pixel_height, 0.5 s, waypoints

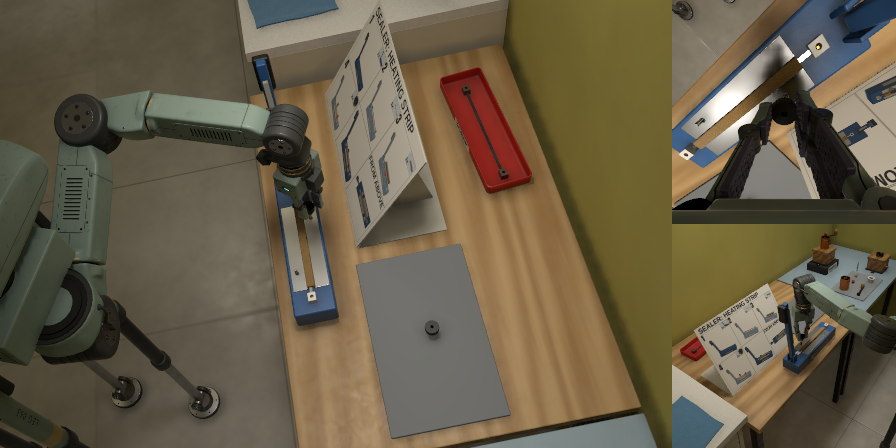R -202 1235 759, 0 100 0, 49 0 87, 24. Base. Camera 1351, -10 86 50, 99 12 0

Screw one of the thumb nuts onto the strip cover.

R306205108500493500477 B501500500
